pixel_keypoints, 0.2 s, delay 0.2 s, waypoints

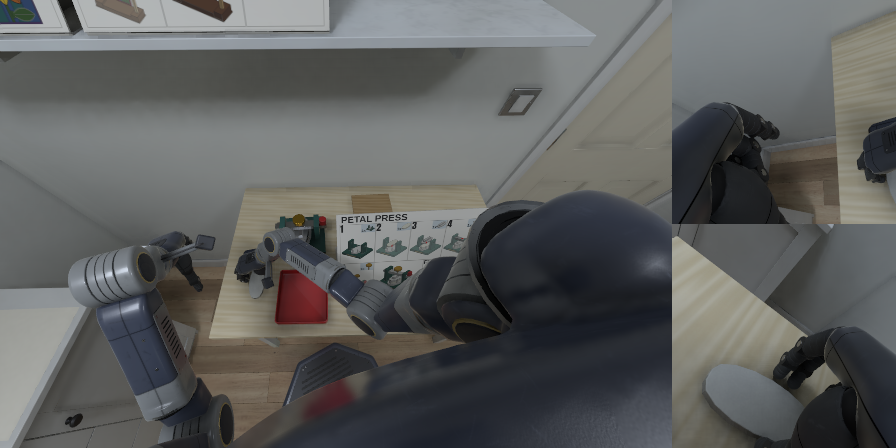R -267 178 797, -2 56 83, -100 2 -3, 52, tips 15 13 124, 24 80 126, 6 80 125, -10 43 56, -22 42 50. L -326 92 546, 0 55 84, 46 74 -49, 72, tips 15 12 123, 16 -106 124, 6 -43 74, -10 -40 66, -21 -39 60. Base. Head -27 57. Camera 788, 0 -55 -84

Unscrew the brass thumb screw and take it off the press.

R413527450437553457411554456t500498500i499504500m500504500r500498506l501498505 L326519500361582503355535497t500500500i500500500m500500500r500500500l501500501 B500500500 E501498
